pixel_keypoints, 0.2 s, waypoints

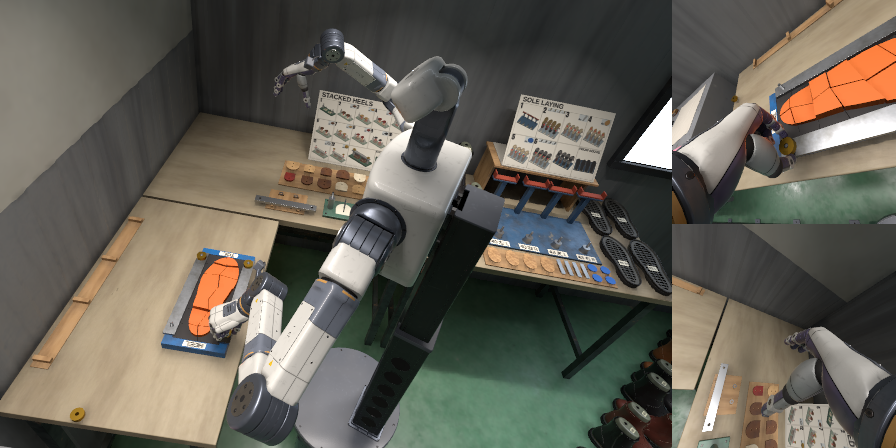R -141 -406 1329, -16 72 68, -89 -41 22, 96, tips 15 -12 123, 21 106 124, 4 106 125, -13 107 122, -28 104 102. L -298 288 1114, -16 72 68, 98 2 21, 17, tips 14 -25 124, 15 -68 125, 7 -45 70, -10 -42 62, -22 -41 56. Camera 1066, 16 -72 -68

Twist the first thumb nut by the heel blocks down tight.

R459257500 L389618500394657498386657502t500487498i502514498m500500499r500500500l500500499
